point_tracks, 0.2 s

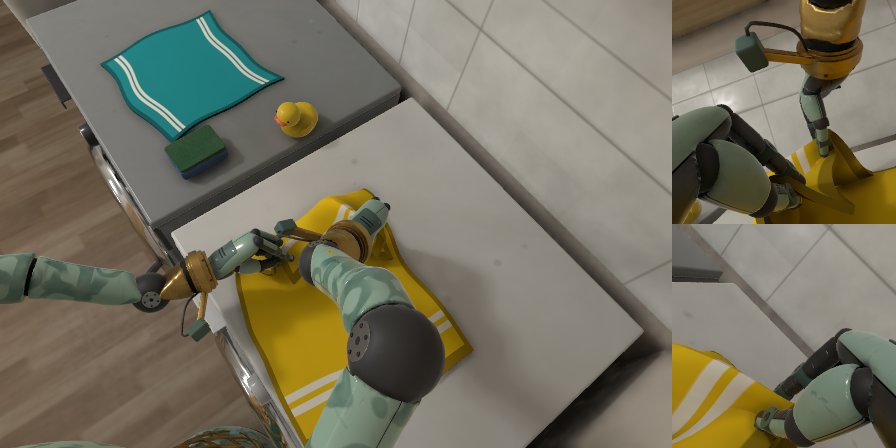R 52 2 719, 6 18 98, 69 -72 9, 0, tips 14 28 105, 14 44 106, 5 38 53. L -75 52 693, 79 17 59, -43 84 33, 0, tips 5 -33 104, 15 -40 104, 5 -38 53. Camera 710, 6 -44 -90
0: (367.9, 207.9, 0.601)
1: (363.0, 228.4, 0.718)
2: (371.6, 219.5, 0.720)
3: (0.014, 0.028, 0.105)
4: (0.014, 0.044, 0.106)
5: (0.005, 0.038, 0.053)
10: (213.4, 245.5, 0.621)
11: (284.3, 261.7, 0.696)
12: (289.4, 251.2, 0.689)
13: (0.005, -0.033, 0.104)
14: (0.015, -0.040, 0.104)
15: (0.005, -0.038, 0.053)

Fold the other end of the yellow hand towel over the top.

0: (367.1, 210.7, 0.602)
1: (361.1, 232.2, 0.718)
2: (369.8, 223.4, 0.721)
3: (0.016, 0.055, 0.093)
4: (0.019, 0.017, 0.091)
10: (207.0, 245.3, 0.621)
11: (278.9, 261.4, 0.695)
12: (283.9, 250.9, 0.689)
13: (0.015, -0.055, 0.095)
14: (0.019, -0.020, 0.094)
